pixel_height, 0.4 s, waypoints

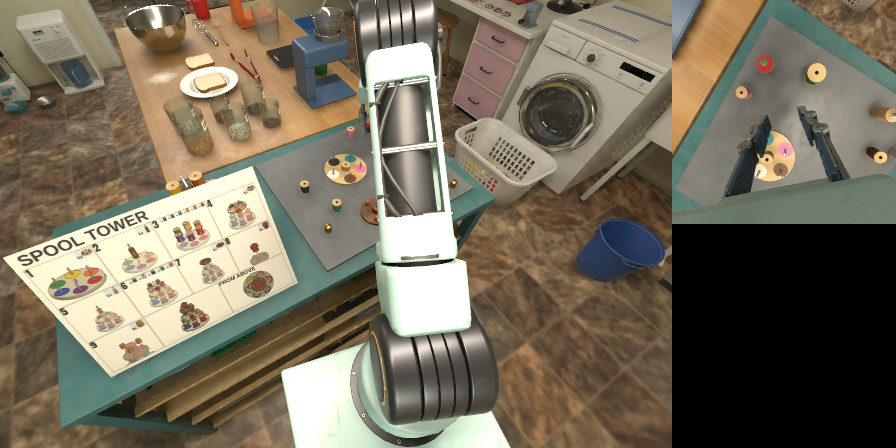R 116 582 777, 5 96 26, 98 0 -18, 50. Base. Head -18 54. Camera 697, 0 81 58, 100 0 0

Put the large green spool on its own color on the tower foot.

R401120097503496499500 B500500500
